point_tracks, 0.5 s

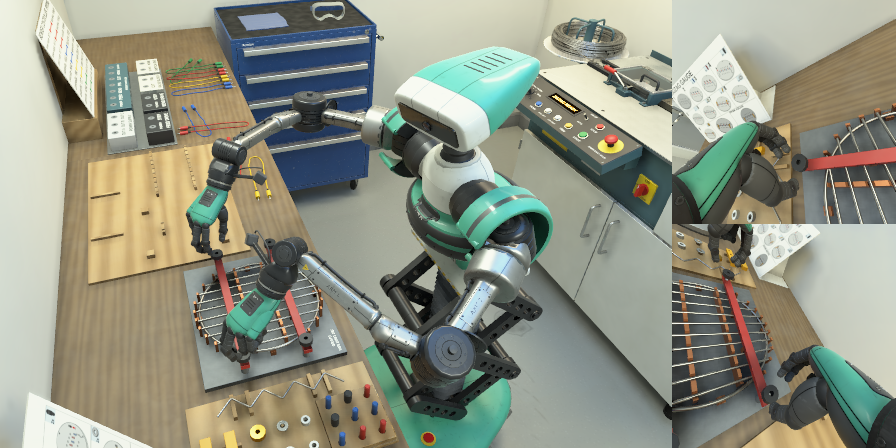R -291 46 1322, -2 79 62, -51 52 -68, 38, tips 15 21 125, 23 73 126, 7 74 126, -10 40 66, -21 39 59. L -175 237 1086, -1 78 63, 75 -41 52, 38, tips 15 -20 124, 23 -74 125, 6 -73 126, -10 -41 67, -22 -39 60. Base. Camera 965, 1 -78 -63
0: (207.3, 201.5, 1.248)
1: (221.3, 235.6, 1.342)
2: (205.4, 248.8, 1.303)
3: (0.015, 0.021, 0.125)
4: (0.023, 0.073, 0.126)
5: (0.007, 0.074, 0.126)
6: (-0.010, 0.040, 0.066)
7: (-0.021, 0.039, 0.059)
10: (240.5, 301.5, 1.011)
11: (258.4, 335.9, 1.101)
12: (233.7, 351.3, 1.071)
13: (0.015, -0.020, 0.124)
14: (0.023, -0.074, 0.125)
15: (0.006, -0.073, 0.126)
16: (-0.010, -0.041, 0.067)
17: (-0.022, -0.039, 0.060)
base: (0.000, 0.000, 0.000)

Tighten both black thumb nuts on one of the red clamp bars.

0: (207.4, 201.8, 1.248)
1: (221.4, 235.7, 1.342)
2: (205.5, 249.0, 1.302)
10: (236.6, 300.9, 1.014)
11: (254.4, 335.2, 1.105)
12: (230.2, 350.9, 1.074)
14: (0.024, -0.073, 0.125)
15: (0.007, -0.074, 0.125)
17: (-0.021, -0.039, 0.059)
